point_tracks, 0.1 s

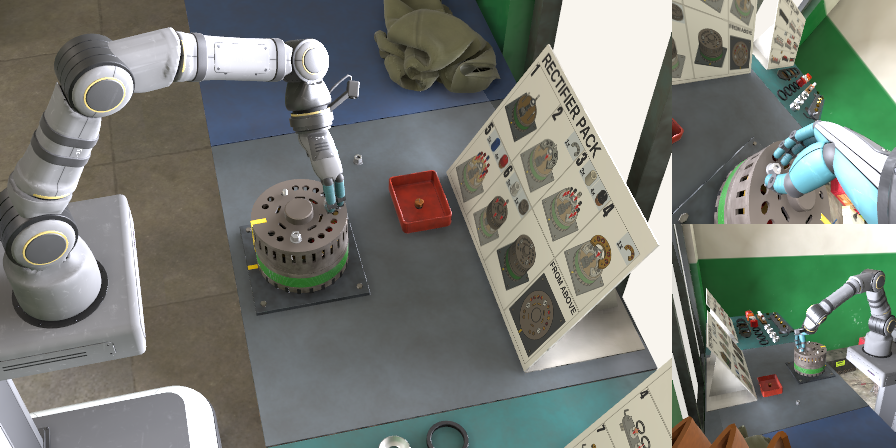R -9 -43 1536, 2 65 76, 25 74 -63, 21, tips 12 22 105, 20 56 105, 5 56 105. Base. Camera 1279, -2 -65 -76
0: (327.4, 140.6, 1.444)
1: (325.9, 185.8, 1.549)
2: (332.4, 204.9, 1.523)
3: (0.012, 0.022, 0.105)
4: (0.020, 0.056, 0.105)
5: (0.005, 0.056, 0.105)
base: (0.000, 0.000, 0.000)

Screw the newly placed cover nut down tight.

0: (327.1, 140.8, 1.444)
1: (320.8, 188.0, 1.546)
2: (336.9, 203.3, 1.525)
3: (0.013, 0.022, 0.104)
5: (0.006, 0.057, 0.105)
